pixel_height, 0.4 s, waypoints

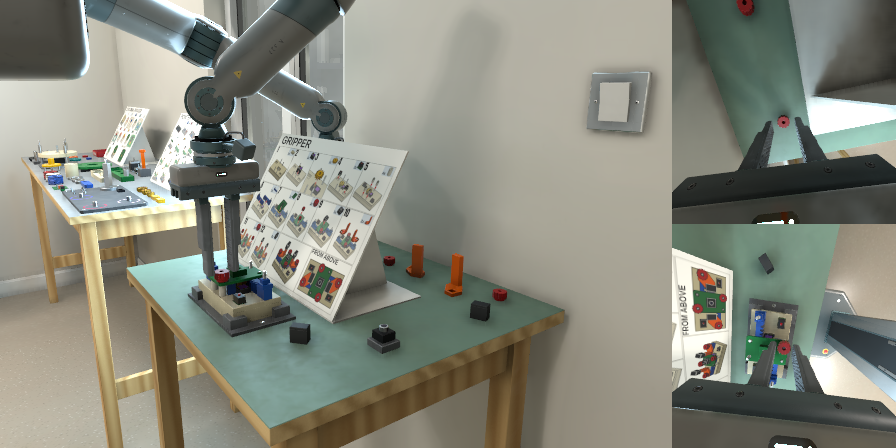R -187 279 801, 0 100 0, -83 0 -56, 30. L -16 325 1210, 0 100 0, -86 0 -51, 40. Base. Camera 367, 0 25 97, 100 0 0

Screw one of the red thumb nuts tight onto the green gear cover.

R220264089500540500491 L329225043500501500500 B500500500
